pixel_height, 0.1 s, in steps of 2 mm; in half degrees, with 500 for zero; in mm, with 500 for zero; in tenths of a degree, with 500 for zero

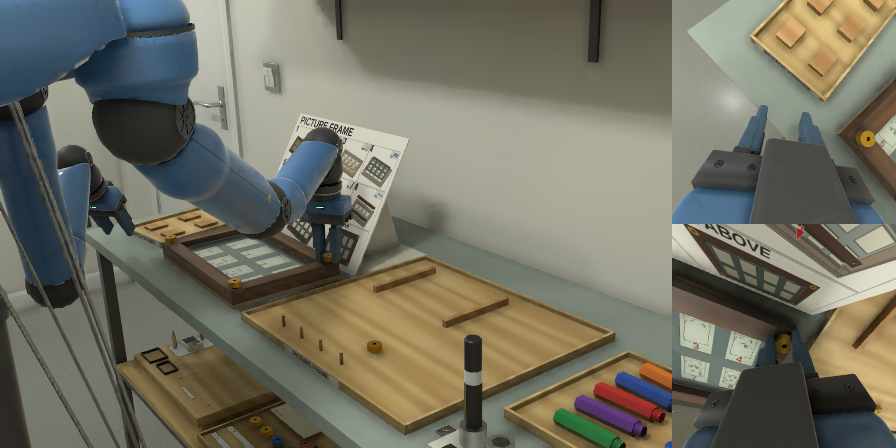R -46 567 1517, 0 100 0, 92 0 -39, 23. L -524 555 1728, 17 82 54, 95 0 -31, 46. Base. Camera 1470, -2 31 95, 100 5 0

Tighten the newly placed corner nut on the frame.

R327253452500548499477 L118227458 B500500500
